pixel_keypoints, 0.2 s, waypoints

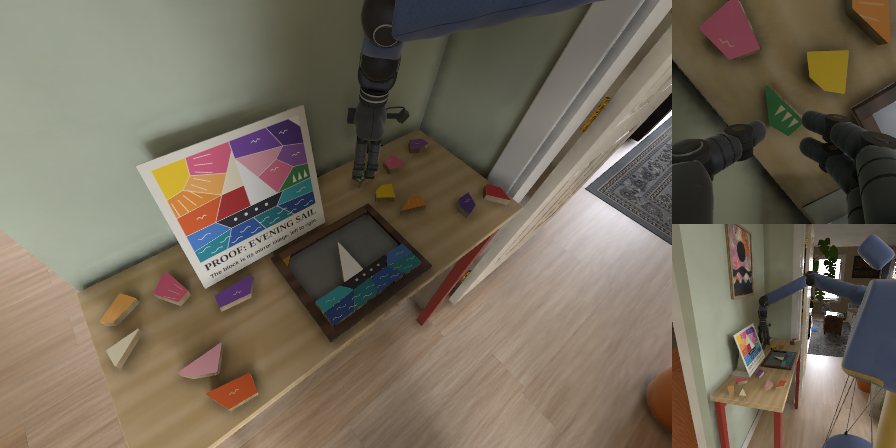R 66 -152 832, -7 61 79, 0 79 -61, 35, tips 0 -29 177, 15 27 178, -15 28 178. Base. Camera 629, 7 -60 -80

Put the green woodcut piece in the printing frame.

R532351504524399504525421504t500501500i500500500m500499500
